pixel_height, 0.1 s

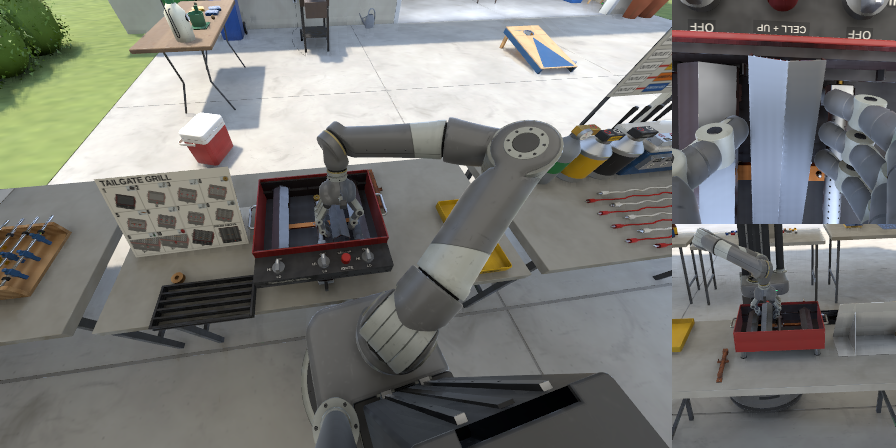R 10 630 435, 4 95 -32, -99 0 -12, 62, tips 0 -44 176, 30 41 178, 0 41 178, -30 41 178. Base. Head -15 55. Camera 774, 0 82 57, 100 0 0

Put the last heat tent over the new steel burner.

R338224145500500500492t500503500i500497501m500497501r500497501 B500500500 E499500
